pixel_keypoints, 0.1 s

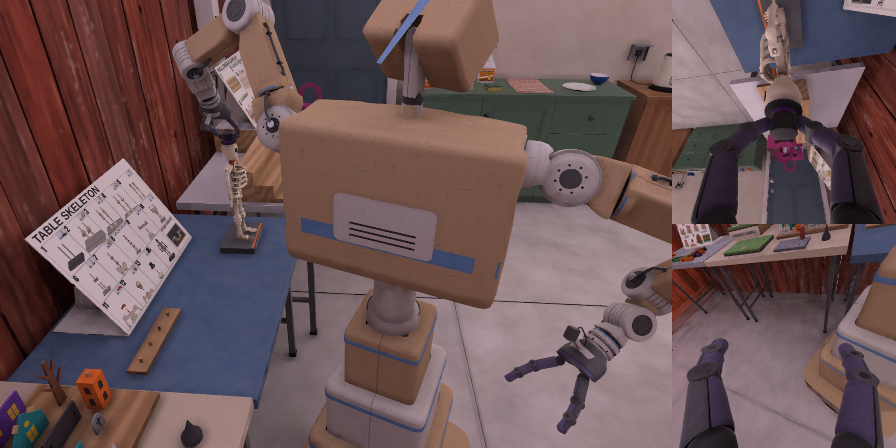R 382 334 843, -78 63 -3, -25 -27 93, 126, tips 0 -74 146, 0 74 147. L -339 -275 1376, 11 48 87, -98 -9 17, 25, tips 0 21 146, 0 -21 146. Base. Camera 881, -1 -85 -53

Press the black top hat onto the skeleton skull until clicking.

R745699500725798500674725500i500500500 L378328501383367501399369500t500504500i500496500 B500500500
